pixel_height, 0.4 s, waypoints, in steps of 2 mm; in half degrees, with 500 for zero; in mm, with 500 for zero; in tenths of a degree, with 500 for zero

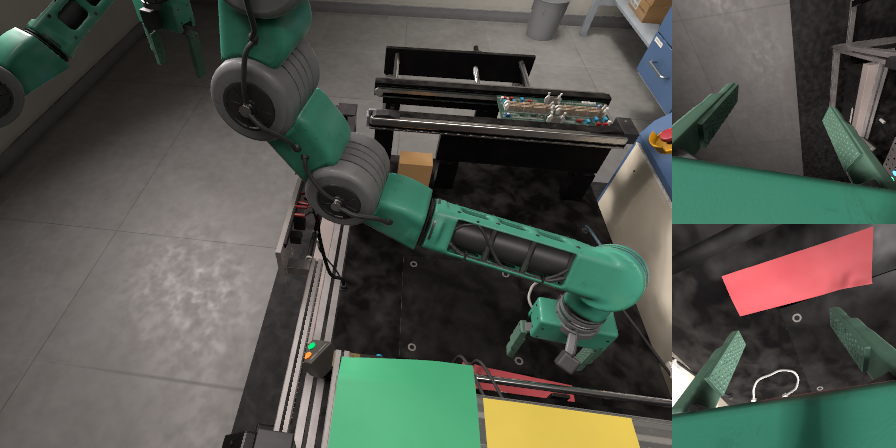R 371 720 332, 0 100 0, -97 0 22, 104. L -340 456 879, 2 100 2, 87 0 -50, 104. Base. Camera 1411, 0 74 67, 100 0 0

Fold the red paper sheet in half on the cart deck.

R556314387500500501500 L180063477500500500500 B500500500
